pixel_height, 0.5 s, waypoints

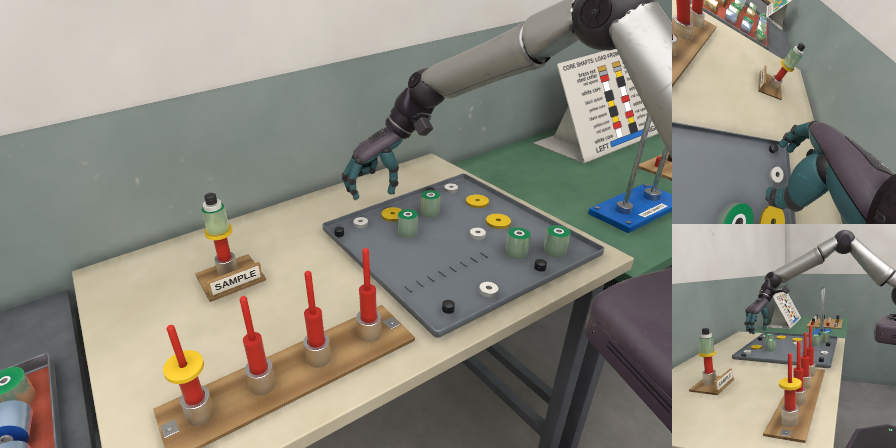R 43 509 931, -1 100 0, -100 -1 -6, 61, tips 15 9 124, 24 84 125, 6 85 125, -10 40 66, -21 39 59. Base. Camera 628, -4 53 84, 100 7 0

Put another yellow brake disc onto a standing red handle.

R392192067501502500501t500500500i500500500m500500500r500500500l500500500
